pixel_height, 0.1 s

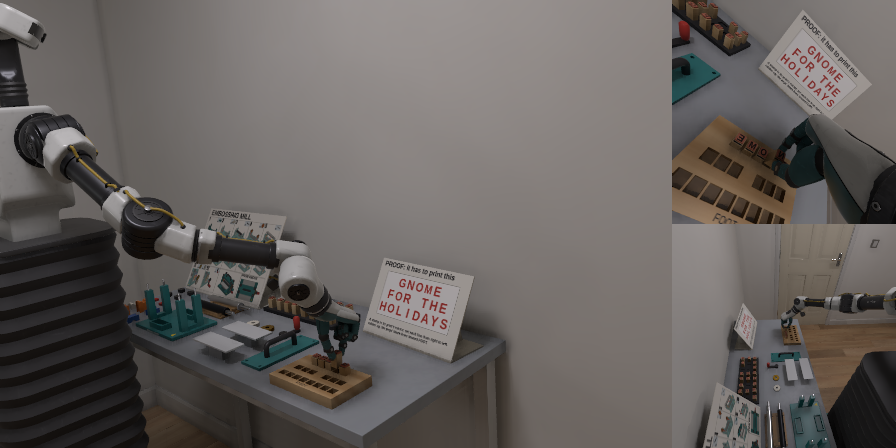R -41 525 1202, 0 100 0, 70 0 72, 4, tips 17 33 124, 17 61 126, 7 45 63, -10 43 56, -22 41 51. Base. Camera 595, -2 20 98, 100 8 0

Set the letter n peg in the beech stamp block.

R337355060500500500496t501517495i501482493m500500500r500500500l500500500 B500500500
